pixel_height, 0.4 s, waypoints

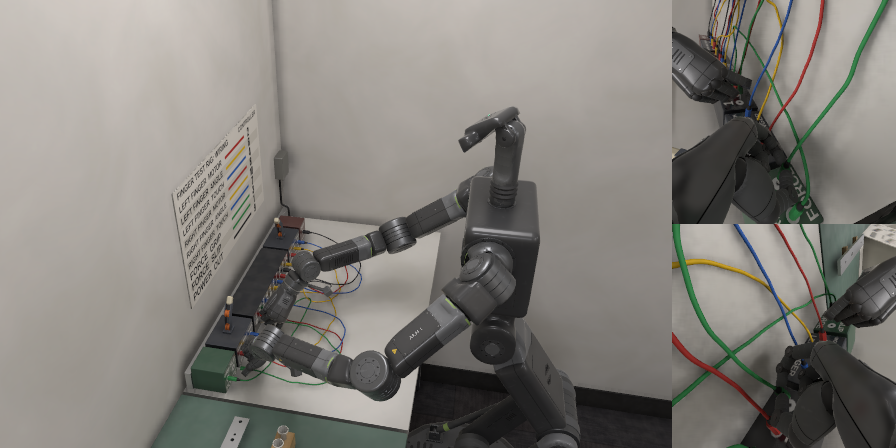R -221 1258 1474, -56 76 33, -23 25 -94, 0, tips 18 35 107, 26 55 108, 7 45 62, -10 43 56, -22 42 51. L -267 1260 1277, -63 78 -2, -22 -20 -95, 2, tips 18 -35 106, 18 -57 108, 7 -45 62, -10 -44 55, -22 -42 51. Base. Camera 1296, -1 53 85, 100 1 0

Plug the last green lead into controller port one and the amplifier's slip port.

R267321037500514500500t504511494i495491494m500499500r500500499l500500500 L243369034500504499498t501490495i502509494m500501500r500500500l500500500 B500500500
